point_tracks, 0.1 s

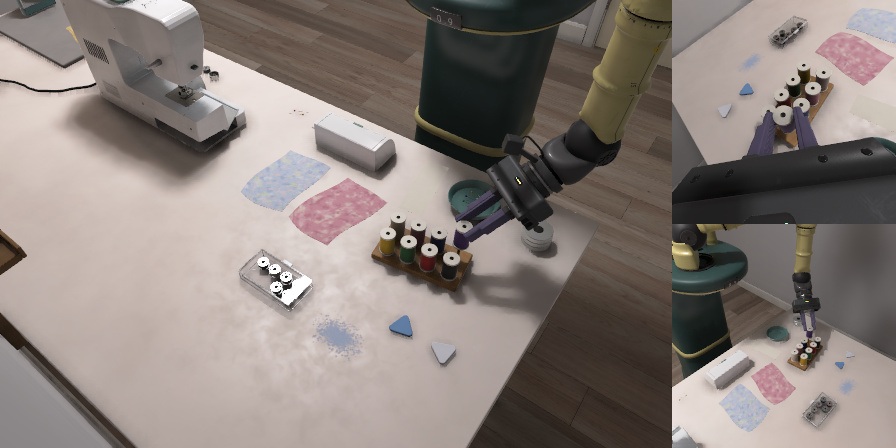R 217 5 874, -74 57 35, -24 -72 65, 26. Camera 1514, -4 -66 -75
0: (531.0, 182.5, 0.831)
1: (472.9, 236.5, 0.859)
2: (461.5, 215.9, 0.889)

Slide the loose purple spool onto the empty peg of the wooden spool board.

0: (530.4, 183.2, 0.834)
1: (472.0, 236.1, 0.862)
2: (461.6, 217.4, 0.890)
